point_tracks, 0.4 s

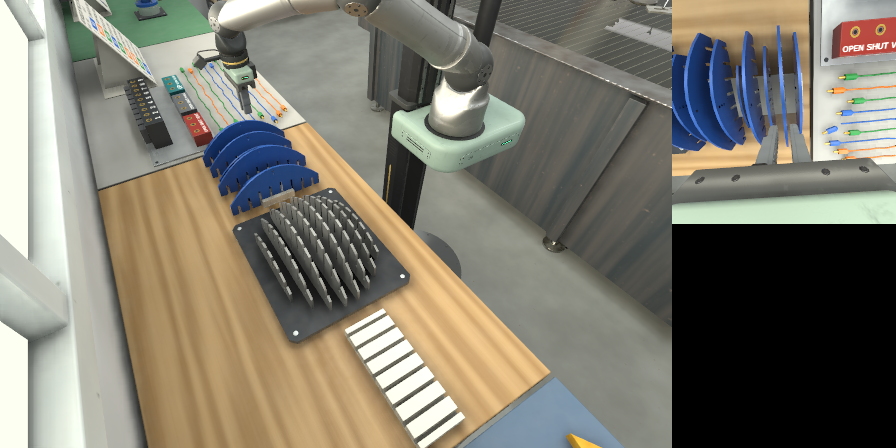R -251 -325 1013, 3 68 74, -51 -62 59, 15. Base. Camera 674, -2 -67 -74
0: (235.0, 63.1, 0.925)
1: (247.2, 109.0, 1.003)
2: (242.6, 103.5, 1.024)
base: (0.000, 0.000, 0.000)

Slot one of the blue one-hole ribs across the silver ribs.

0: (233.6, 64.1, 0.927)
1: (245.7, 109.9, 1.004)
2: (241.2, 104.3, 1.025)
